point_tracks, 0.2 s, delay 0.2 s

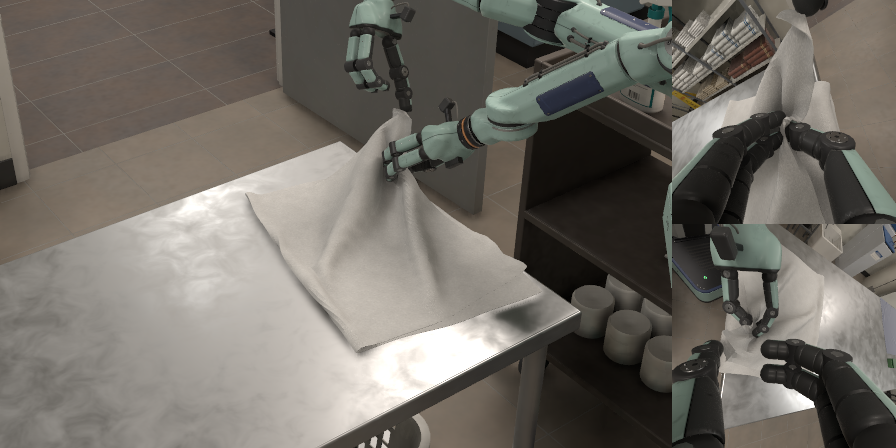R 68 -245 2094, -7 99 -9, -71 -11 -69, 54, tips 0 -93 177, 15 -16 152, -15 -16 152. L 114 -107 2124, -69 30 66, 71 10 69, 0, tips 0 6 177, 15 -6 179, -15 -5 179. Camera 1191, 0 -82 -57
0: (375.7, 29.2, 2.105)
1: (385.0, 95.7, 2.120)
2: (357.6, 88.1, 2.068)
3: (0.000, -0.093, 0.177)
4: (0.015, -0.016, 0.152)
5: (-0.015, -0.016, 0.152)
10: (442.3, 144.7, 2.045)
11: (398.4, 167.2, 2.131)
12: (391.3, 165.8, 2.118)
13: (0.000, 0.006, 0.177)
14: (0.015, -0.006, 0.179)
15: (-0.015, -0.005, 0.179)

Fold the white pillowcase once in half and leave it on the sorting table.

0: (373.3, 28.8, 2.104)
1: (381.9, 95.5, 2.120)
2: (354.6, 87.8, 2.068)
3: (0.000, -0.092, 0.177)
4: (0.015, -0.016, 0.151)
5: (-0.015, -0.016, 0.151)
10: (442.3, 144.3, 2.045)
11: (398.4, 166.9, 2.131)
12: (391.3, 165.4, 2.117)
13: (0.000, -0.019, 0.163)
14: (0.015, 0.014, 0.168)
15: (-0.015, 0.015, 0.169)
